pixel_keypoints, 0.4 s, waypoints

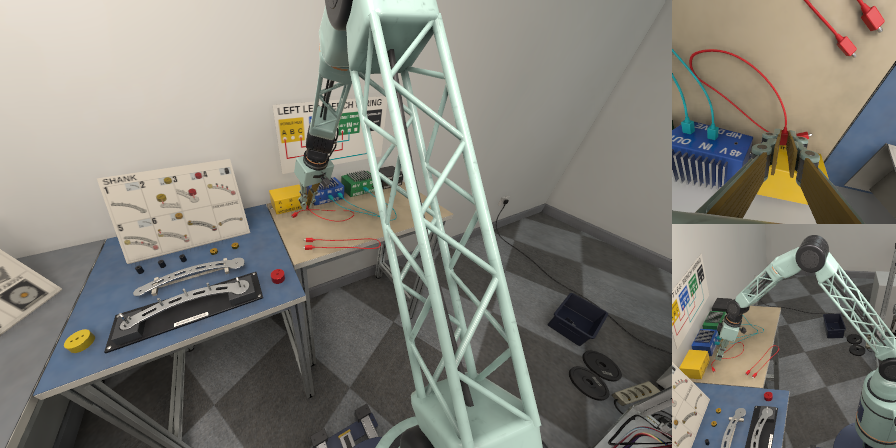R -129 -90 1045, -23 55 80, -82 32 -47, 13. Base. Camera 614, 0 -81 -59

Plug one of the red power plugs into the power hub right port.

R470440524470466521466468529 B500500500
